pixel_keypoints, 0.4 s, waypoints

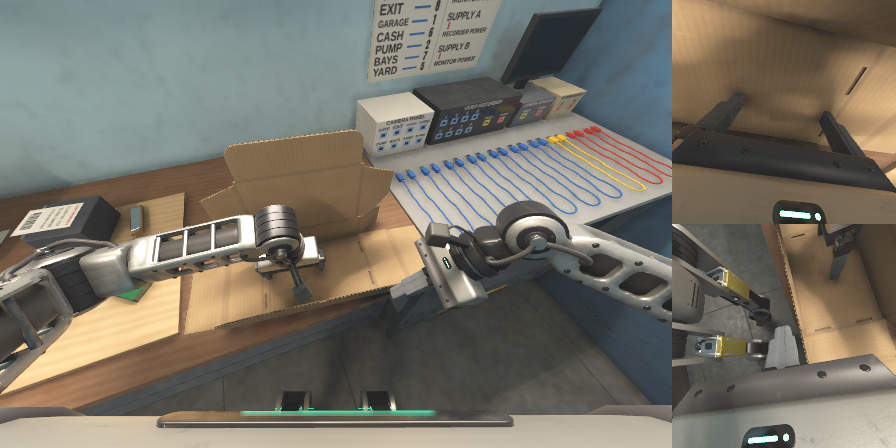R 112 120 405, -62 54 56, -20 -80 56, 0. L -94 106 527, -4 46 89, -98 15 -12, 108. Base. Head 0 52. Camera 496, 0 -62 -79

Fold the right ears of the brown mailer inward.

R654509612592564584588550583 L450542511431577508486563507 B500500500
